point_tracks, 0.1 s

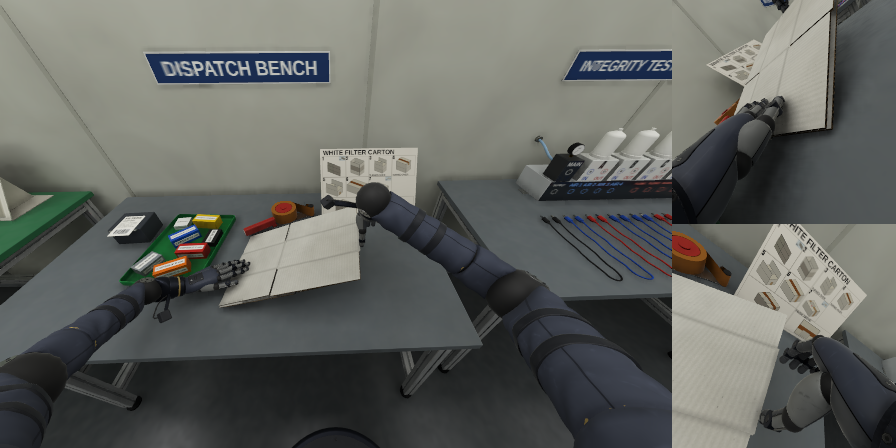R 83 25 673, 3 74 67, 14 -66 73, 69, tips 19 4 124, 23 88 126, 3 89 125, -12 89 122, -27 91 109. L -372 227 776, 36 53 77, -74 67 -11, 33, tips 55 -104 74, 25 -147 93, 7 -157 96, -18 -146 96, -39 -120 88. Base. Head 0 41. Camera 1411, 0 -75 -66
0: (365.0, 198.7, 0.593)
1: (362.0, 242.1, 0.640)
2: (363.4, 221.6, 0.706)
3: (0.019, 0.004, 0.124)
4: (0.023, 0.088, 0.126)
5: (0.003, 0.089, 0.125)
6: (-0.012, 0.089, 0.122)
7: (-0.027, 0.091, 0.109)
10: (199.0, 276.9, 0.683)
11: (221.6, 294.0, 0.773)
12: (233.6, 283.4, 0.779)
13: (0.055, -0.104, 0.074)
14: (0.025, -0.147, 0.093)
15: (0.007, -0.157, 0.096)
16: (-0.018, -0.146, 0.096)
17: (-0.039, -0.120, 0.088)
base: (0.000, 0.000, 0.000)
head: (0.000, 0.721)

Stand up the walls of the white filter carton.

0: (368.0, 198.3, 0.598)
1: (365.2, 241.2, 0.646)
2: (366.3, 221.1, 0.711)
3: (0.032, 0.002, 0.123)
4: (0.026, 0.082, 0.126)
5: (0.004, 0.089, 0.125)
10: (200.8, 277.1, 0.691)
11: (221.1, 295.2, 0.779)
12: (233.4, 285.6, 0.786)
14: (0.029, -0.145, 0.095)
15: (0.019, -0.157, 0.092)
16: (-0.018, -0.145, 0.098)
17: (-0.040, -0.122, 0.085)
base: (0.000, 0.000, 0.003)
head: (0.001, 0.721)
